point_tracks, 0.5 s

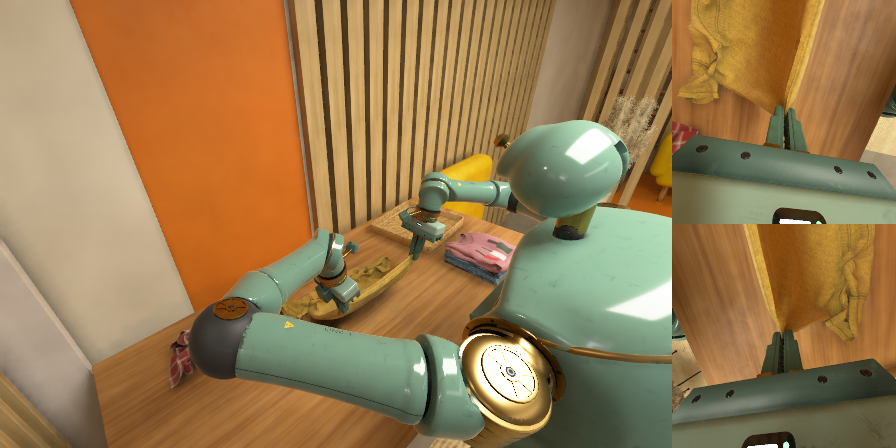R 234 93 932, -16 90 41, -67 -41 62, 4. L 16 204 772, 19 73 66, 66 41 -63, 4. Base. Camera 1477, -6 -87 -50
0: (424.3, 217.6, 0.883)
1: (416.3, 255.8, 0.925)
2: (409.8, 252.1, 0.940)
10: (332.2, 275.4, 0.693)
11: (344.7, 308.0, 0.765)
12: (338.2, 302.4, 0.780)
base: (0.000, 0.000, 0.000)

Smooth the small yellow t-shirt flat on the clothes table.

0: (419.6, 186.3, 0.873)
1: (407.3, 226.1, 0.909)
2: (401.4, 222.8, 0.922)
10: (313.9, 241.1, 0.666)
11: (330.7, 273.0, 0.747)
12: (325.1, 268.2, 0.760)
